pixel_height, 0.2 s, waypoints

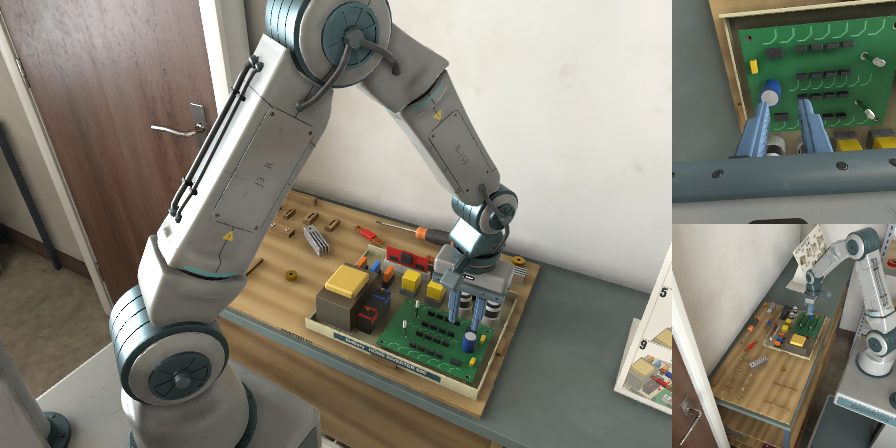R 198 610 593, 0 100 0, -86 0 50, 27. Base. Camera 702, -1 57 82, 100 2 0

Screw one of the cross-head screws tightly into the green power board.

R441294109500499500494 B500500500
